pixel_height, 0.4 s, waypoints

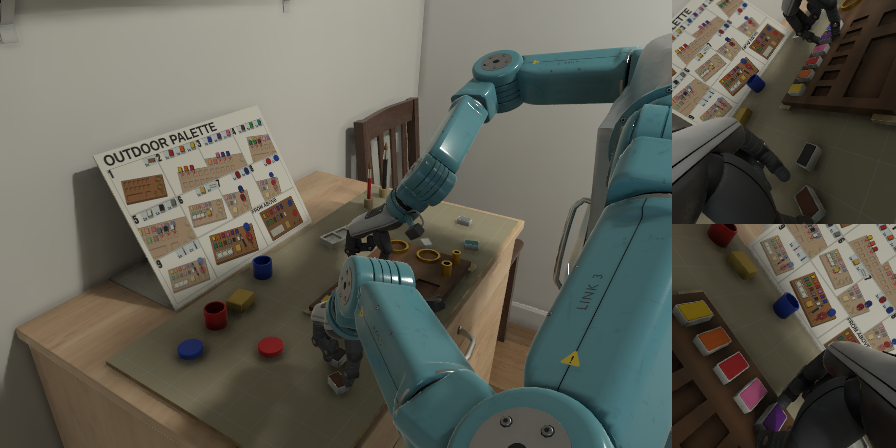R 63 514 837, 4 99 10, -92 0 39, 14, tips 17 27 124, 16 67 125, 7 45 62. L 4 504 552, 0 100 0, 50 0 -87, 25, tips 15 -19 124, 15 -75 125, 6 -44 74. Base. Camera 554, 0 45 89, 100 0 0

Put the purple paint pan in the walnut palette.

R367265039500500500504t500496500i500503500m500500500 L336376027500499500491t500495500i500507500m500500500
